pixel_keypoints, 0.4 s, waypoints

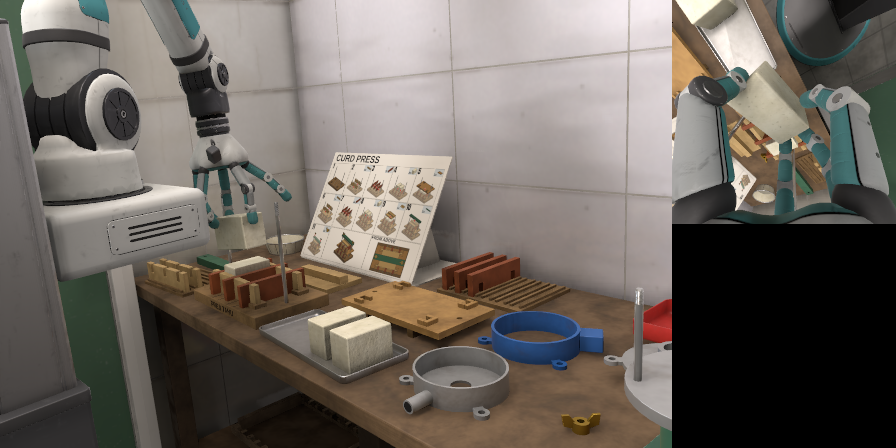R -198 -16 1118, 15 97 17, -68 -2 73, 72, tips 0 -73 148, 41 -13 147, 13 24 151, -16 26 152, -111 -36 130. Base. Camera 423, -9 -97 -21

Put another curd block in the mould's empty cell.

R369398536400487563362494512t500517502i500499500m501487496r499490497l499500499 B500500500
